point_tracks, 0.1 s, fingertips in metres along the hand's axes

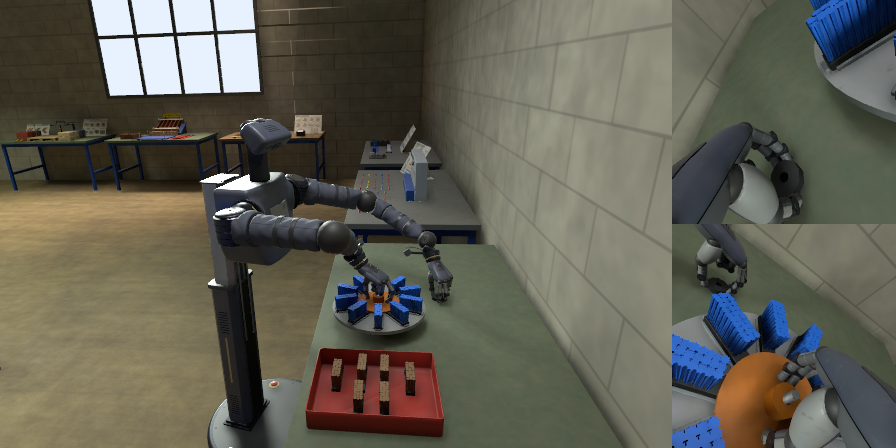R 148 260 1511, 3 94 33, 95 8 -31, 58, tips 14 11 124, 24 84 125, 6 84 125, -10 42 59, -21 39 54. L 393 282 1662, 3 94 33, -38 -30 88, 35, tips 15 -23 124, 24 -72 125, 6 -73 125, -10 -41 63, -21 -40 57. Base. Camera 1645, -3 -94 -33
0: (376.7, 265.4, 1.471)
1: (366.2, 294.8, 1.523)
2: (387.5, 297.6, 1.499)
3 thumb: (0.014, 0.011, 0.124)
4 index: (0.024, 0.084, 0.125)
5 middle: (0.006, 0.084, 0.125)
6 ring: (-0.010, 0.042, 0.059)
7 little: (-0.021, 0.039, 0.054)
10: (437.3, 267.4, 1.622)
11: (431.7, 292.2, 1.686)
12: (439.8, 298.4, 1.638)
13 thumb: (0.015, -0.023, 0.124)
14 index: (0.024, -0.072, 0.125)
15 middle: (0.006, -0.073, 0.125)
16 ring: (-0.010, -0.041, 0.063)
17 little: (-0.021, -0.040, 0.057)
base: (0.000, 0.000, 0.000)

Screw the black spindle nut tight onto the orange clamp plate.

0: (376.8, 265.0, 1.471)
1: (366.0, 294.4, 1.523)
2: (387.9, 297.3, 1.498)
3 thumb: (0.015, 0.009, 0.124)
4 index: (0.023, 0.083, 0.125)
6 ring: (-0.010, 0.041, 0.063)
7 little: (-0.022, 0.039, 0.057)
10: (437.4, 267.0, 1.622)
11: (432.8, 292.7, 1.679)
12: (438.8, 297.2, 1.644)
13 thumb: (0.019, -0.059, 0.110)
14 index: (0.021, -0.051, 0.119)
15 middle: (0.005, -0.051, 0.117)
16 ring: (-0.010, -0.041, 0.061)
17 little: (-0.020, -0.041, 0.055)
